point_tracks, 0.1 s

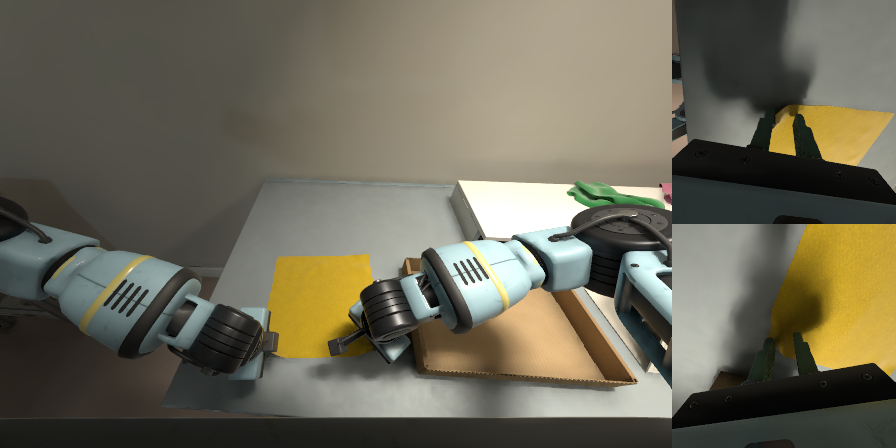R 77 252 523, 0 59 80, -64 -62 46, 26. L -152 259 511, 0 49 87, 1 -87 49, 27. Base. Head 0 46. Camera 572, 0 -70 -72
0: (378.1, 323.6, 0.426)
1: (377.7, 346.5, 0.512)
2: (362.9, 328.9, 0.533)
10: (246.0, 340.0, 0.407)
11: (265.7, 331.5, 0.523)
12: (262.4, 356.0, 0.500)
base: (0.000, 0.000, 0.000)
head: (-0.001, 0.798)

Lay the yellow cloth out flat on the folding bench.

0: (380.8, 325.9, 0.424)
1: (382.7, 351.7, 0.506)
2: (362.6, 327.8, 0.534)
10: (244.8, 344.3, 0.401)
11: (265.5, 330.9, 0.521)
12: (261.0, 363.9, 0.490)
